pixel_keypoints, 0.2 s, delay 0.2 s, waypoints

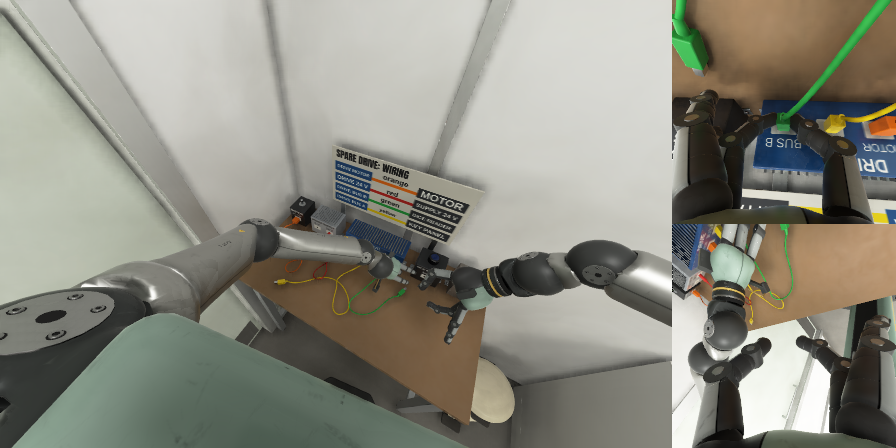R 238 183 575, -56 40 73, 37 90 -22, 28, tips 0 -24 145, 23 94 136, 0 22 147, -23 102 129. L 211 164 871, 35 18 92, -81 -44 40, 9, tips 0 14 143, 23 -79 145, 0 -13 146, -23 -84 143. Base. Camera 815, 0 -65 -76

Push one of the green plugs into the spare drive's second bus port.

R638590503586589503597621500t500499500i500504496m500500500r500499500 L549560501552558499555562504t500475487i500499500m500538475r500495497 B500500500
